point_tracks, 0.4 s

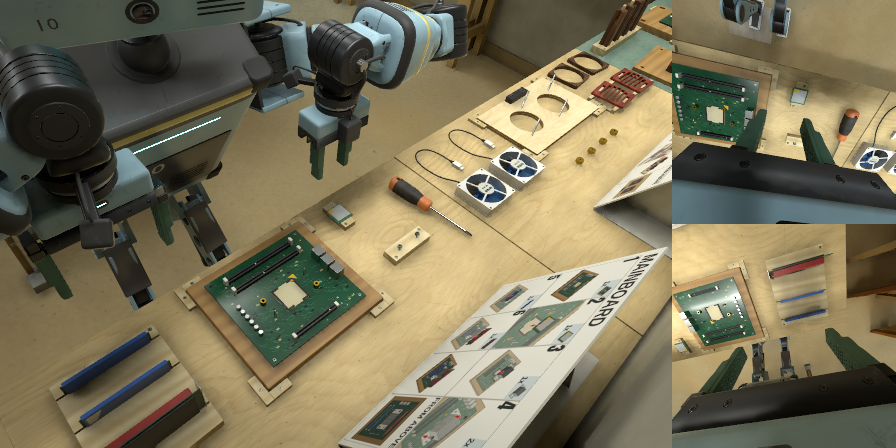R -248 39 547, -8 66 75, -74 46 -48, 110. L -10 -103 833, -8 66 75, 74 -46 49, 48. Base. Camera 721, 8 -66 -75
0: (82.2, 180.5, 0.457)
1: (167.7, 230.4, 0.578)
2: (56.5, 287.6, 0.515)
10: (334.6, 104.6, 0.743)
11: (343.4, 155.5, 0.850)
12: (314.1, 171.4, 0.816)
base: (0.000, 0.000, 0.000)

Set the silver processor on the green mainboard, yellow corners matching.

0: (82.3, 180.7, 0.457)
1: (167.7, 230.6, 0.578)
2: (56.6, 287.7, 0.515)
10: (347.3, 127.5, 0.804)
11: (352.4, 173.2, 0.908)
12: (328.8, 186.9, 0.879)
